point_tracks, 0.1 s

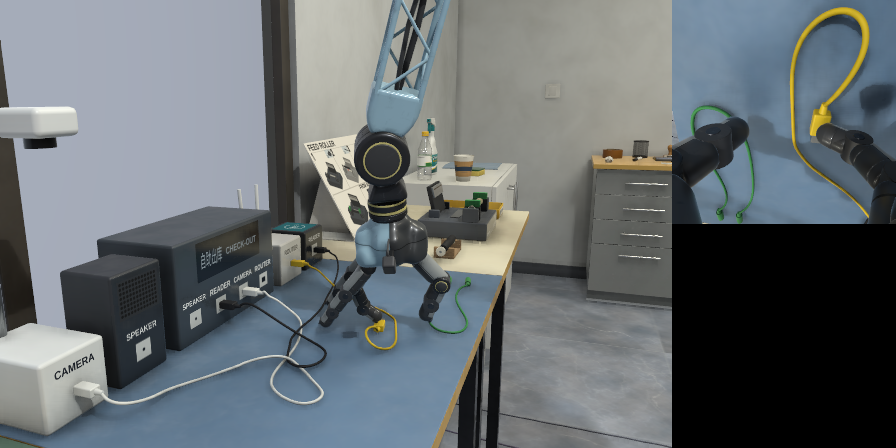R 106 146 966, 14 91 39, -98 6 21, 60, tips 0 -44 172, 30 120 161, 0 40 173, -30 120 161. Camera 382, -1 -98 -21
0: (391.1, 246.6, 0.918)
1: (422.9, 310.2, 0.957)
2: (374.6, 311.6, 0.974)
3: (0.000, -0.044, 0.172)
4: (0.030, 0.120, 0.161)
5: (0.000, 0.040, 0.173)
6: (-0.030, 0.120, 0.161)

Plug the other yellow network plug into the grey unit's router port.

0: (390.0, 249.3, 0.920)
1: (420.7, 313.0, 0.960)
2: (372.4, 313.9, 0.976)
3: (0.000, -0.044, 0.171)
4: (0.030, 0.118, 0.162)
5: (0.000, 0.040, 0.174)
6: (-0.030, 0.117, 0.164)
